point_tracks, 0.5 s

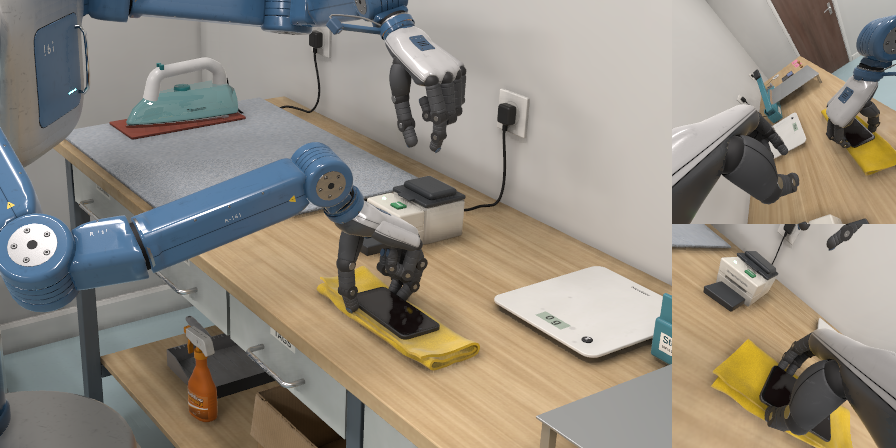R 68 118 1855, -1 92 39, 84 -20 50, 71, tips 22 20 177, 34 112 178, 9 112 178, -14 61 79, -31 59 73. L 155 -151 1951, 6 96 28, -63 -18 76, 22, tips 21 -36 176, 22 -96 178, 9 -62 105, -14 -57 94, -30 -56 84. Camera 861, 2 -92 -39
0: (377.1, 227.7, 1.809)
1: (352.8, 299.9, 1.833)
2: (397.6, 287.3, 1.878)
3: (0.022, 0.020, 0.177)
4: (0.034, 0.112, 0.178)
5: (0.009, 0.112, 0.178)
6: (-0.014, 0.061, 0.079)
7: (-0.031, 0.059, 0.073)
10: (420.0, 70.0, 1.917)
11: (414.4, 136.2, 1.967)
12: (430.9, 139.2, 1.935)
13: (0.021, -0.036, 0.176)
14: (0.022, -0.096, 0.178)
15: (0.009, -0.062, 0.105)
16: (-0.014, -0.057, 0.094)
17: (-0.030, -0.056, 0.084)

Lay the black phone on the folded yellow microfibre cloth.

0: (377.0, 227.6, 1.809)
1: (349.6, 300.7, 1.830)
2: (400.6, 286.3, 1.881)
3: (0.022, 0.013, 0.176)
4: (0.034, 0.120, 0.178)
5: (0.009, 0.120, 0.178)
6: (-0.014, 0.057, 0.088)
7: (-0.030, 0.056, 0.083)
10: (419.9, 69.8, 1.917)
11: (414.3, 136.0, 1.966)
12: (430.7, 139.0, 1.935)
13: (0.021, -0.035, 0.177)
14: (0.021, -0.097, 0.178)
16: (-0.014, -0.057, 0.093)
